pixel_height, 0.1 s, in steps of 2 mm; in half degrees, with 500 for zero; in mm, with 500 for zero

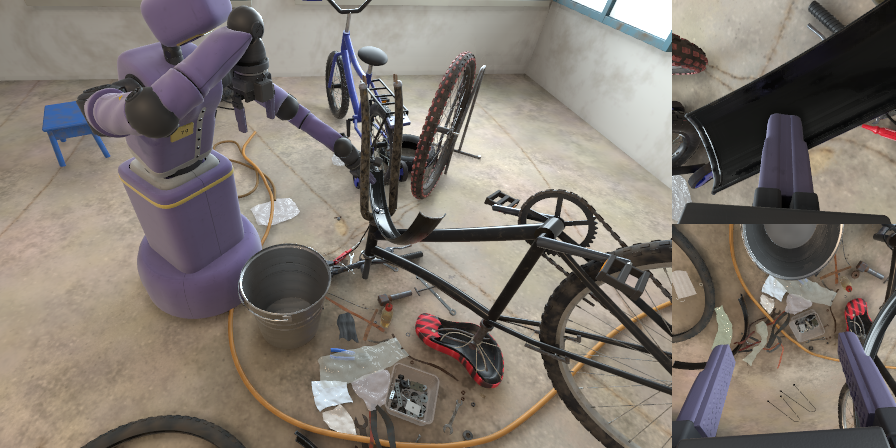R -153 378 722, 0 100 0, 62 0 79, 68. L 156 789 1081, 63 78 7, -50 47 -72, 0. Camera 1158, 2 68 73, 100 -3 0

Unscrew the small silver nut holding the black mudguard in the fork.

R256118390500500500500 L364179186499500503500
